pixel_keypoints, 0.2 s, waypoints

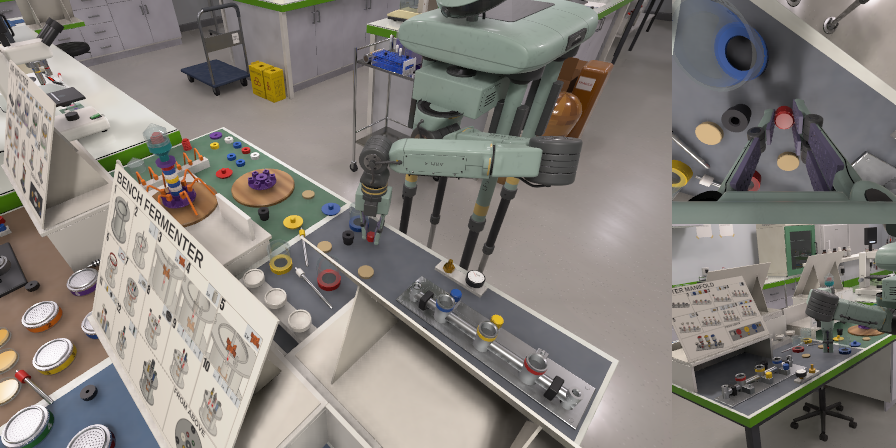R 96 26 1003, 2 75 66, 96 16 -21, 21. Base. Camera 729, -2 -75 -66

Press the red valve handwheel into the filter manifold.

R538461490531511490542515492
